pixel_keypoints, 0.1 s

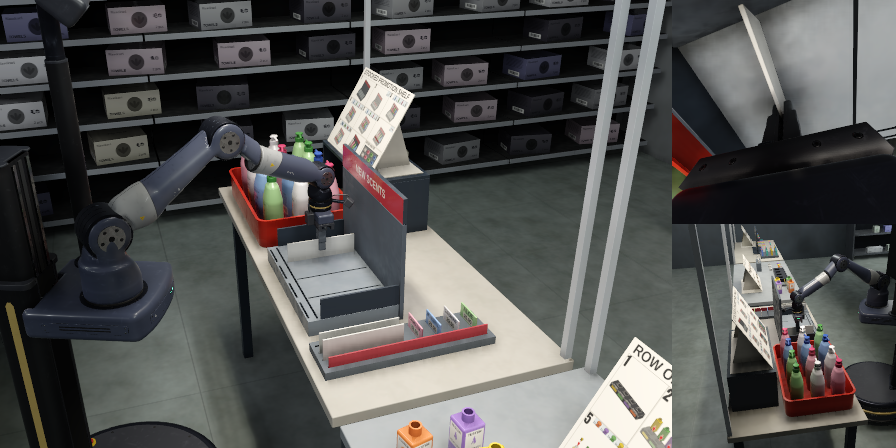R -43 63 2063, 1 90 43, 32 40 -86, 3. Base. Camera 1799, -1 -90 -43

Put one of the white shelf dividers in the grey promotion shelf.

R484475500482526503487534496
